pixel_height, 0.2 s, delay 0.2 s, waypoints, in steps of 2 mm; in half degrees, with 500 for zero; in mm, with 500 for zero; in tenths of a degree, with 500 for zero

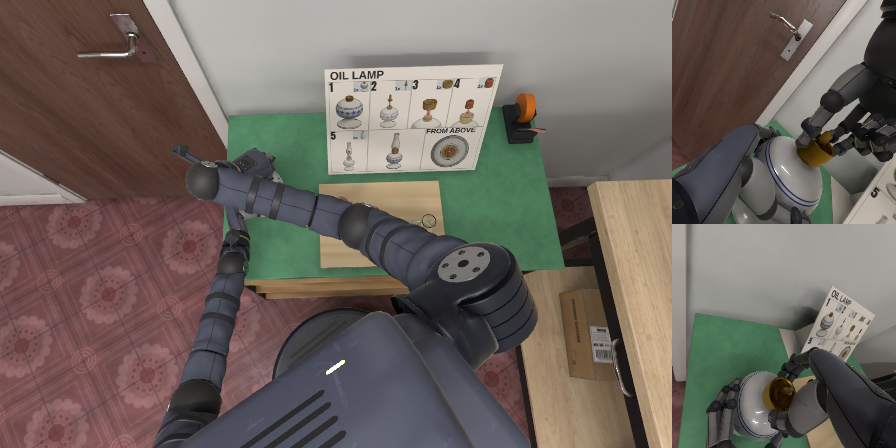R -194 878 386, 0 100 1, 62 -1 79, 44, tips 14 16 124, 24 74 125, 6 74 125, -10 43 56, -22 41 51. L -199 945 382, 62 26 74, 76 0 -64, 96, tips 16 17 119, 22 -106 124, 4 -107 124, -12 -106 122, -28 -104 103. Base. Camera 1753, 0 96 29, 100 0 0

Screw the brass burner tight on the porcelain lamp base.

R255176438499496499505t500498500i500504500m500504500r500499500l501498502 L259188403501500501498t498495502i499510503m500503501r500500500l500499499 B500500500
